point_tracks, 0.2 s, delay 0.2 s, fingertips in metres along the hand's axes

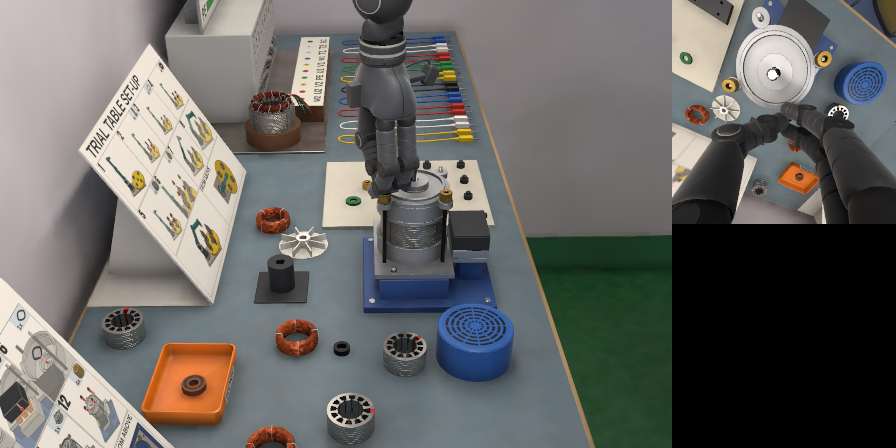R 65 -61 1105, 3 85 53, 42 47 -78, 0, tips 0 -5 174, 15 5 177, -15 6 177. Base. Camera 727, -3 -85 -53
0: (381.6, 99.8, 1.041)
1: (378.3, 176.5, 1.112)
2: (385.0, 182.6, 1.097)
3 thumb: (0.000, -0.005, 0.174)
4 index: (0.015, 0.005, 0.177)
5 middle: (-0.015, 0.006, 0.177)
base: (0.000, 0.000, 0.000)

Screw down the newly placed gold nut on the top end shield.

0: (383.8, 103.6, 1.044)
1: (385.6, 179.7, 1.115)
2: (381.5, 186.3, 1.099)
3 thumb: (0.000, -0.001, 0.173)
4 index: (0.015, 0.001, 0.176)
5 middle: (-0.015, 0.001, 0.176)
